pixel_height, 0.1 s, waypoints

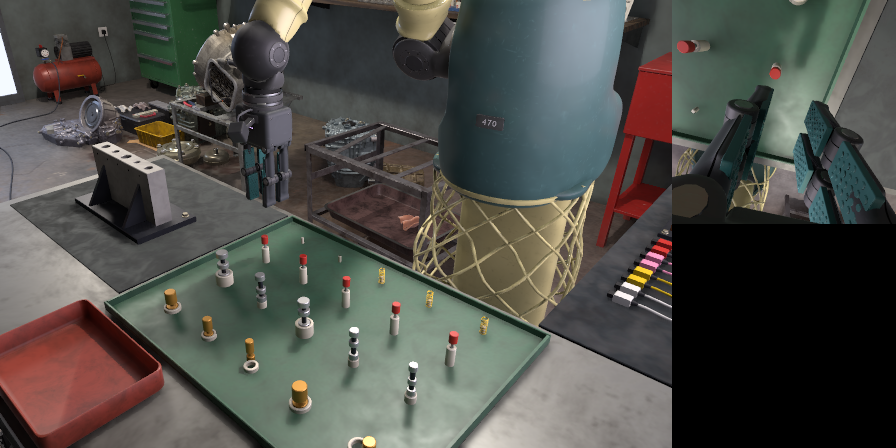R -117 393 851, -1 100 1, -73 -1 68, 30. Camera 522, 0 48 88, 100 0 0

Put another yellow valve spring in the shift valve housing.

R292202117499499499500
